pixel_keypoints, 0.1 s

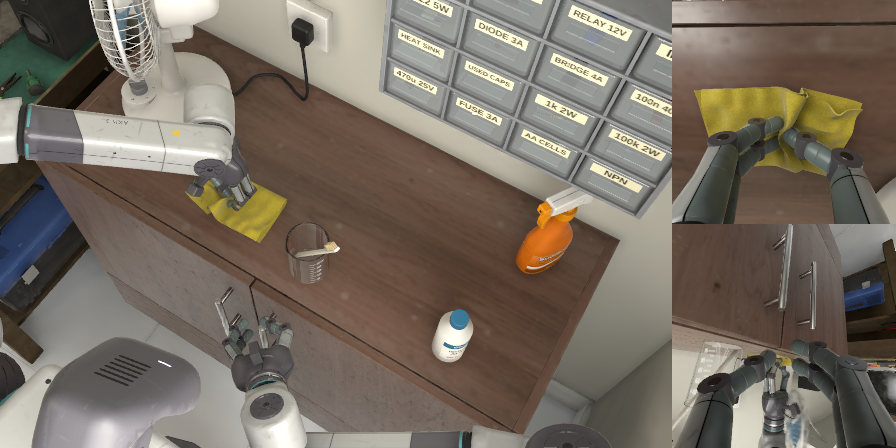R -129 167 1186, -20 -43 88, -94 34 -4, 15, tips 0 -17 145, 12 15 146, -12 16 146. L -188 -50 1315, 1 49 87, -82 -50 29, 0, tips 0 7 143, 12 -8 145, -12 -8 145. Camera 1950, 1 -48 -88

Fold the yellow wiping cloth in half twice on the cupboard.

R428720500431646500408659500t500500500i500500500m500501500 L385400500t500497499i500501500m500503499
